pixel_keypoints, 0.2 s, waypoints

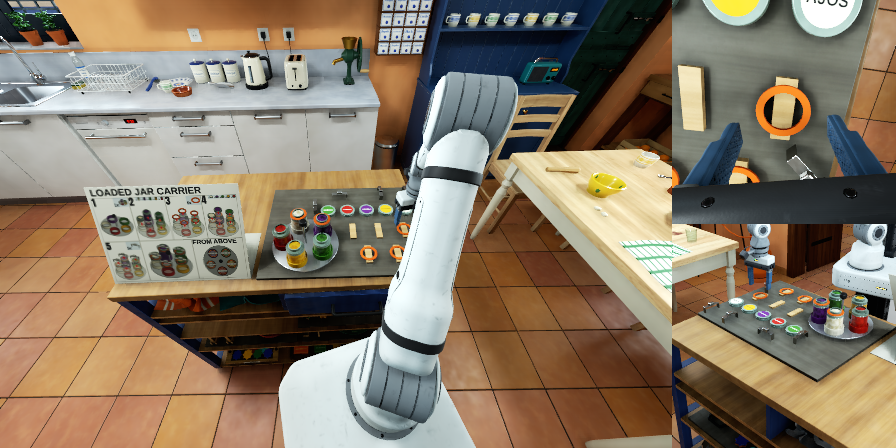R 253 -16 853, 0 68 73, 97 -17 16, 72. Camera 686, 0 -68 -73

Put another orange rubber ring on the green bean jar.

R576464529556504526579498526
